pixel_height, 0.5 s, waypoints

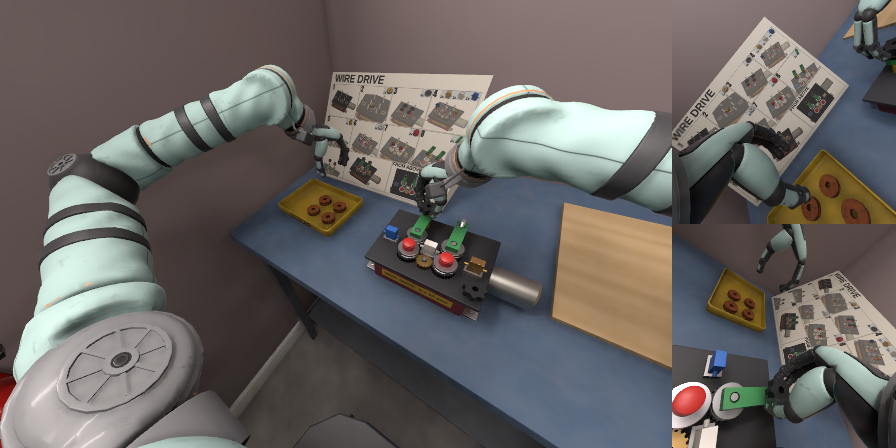R 138 300 323, 0 100 -1, -21 1 98, 22, tips 13 23 105, 20 57 106, 5 58 105. L -44 271 463, 0 100 0, -72 0 -69, 48, tips 13 -9 105, 20 -70 105, 5 -70 106. Base. Camera 414, -9 70 71, 99 13 0

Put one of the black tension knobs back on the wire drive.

R428207113502566500485t503520493i498487496m500490496 L332166143500500500501t500500500i500500500m500500500 B500500500
